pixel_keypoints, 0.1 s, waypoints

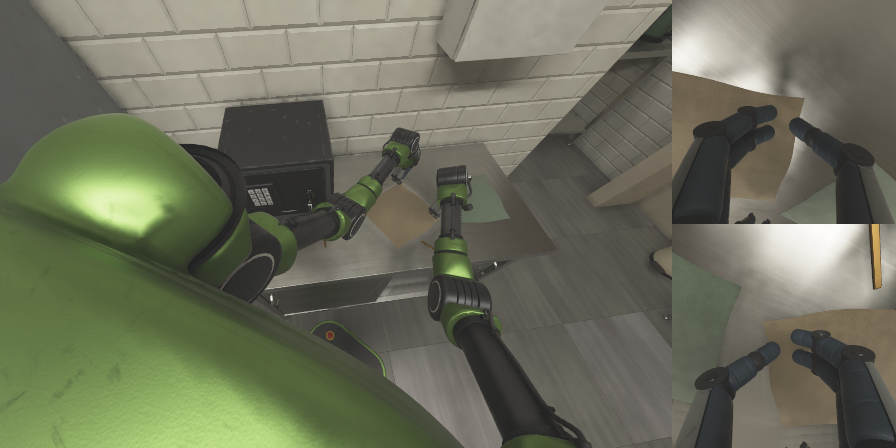R 394 -49 859, 1 52 86, -81 50 -30, 11, tips 0 -12 143, 12 15 145, -12 15 145. L 273 -193 944, -1 52 86, 74 -58 35, 13, tips 0 14 143, 12 -15 145, -12 -16 145. Camera 1670, 0 -51 -86

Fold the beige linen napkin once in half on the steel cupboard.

R612458538602482536594489532t500492503i500503502m500503502 L569407535566434534559442530t500506503i500496502m500497502
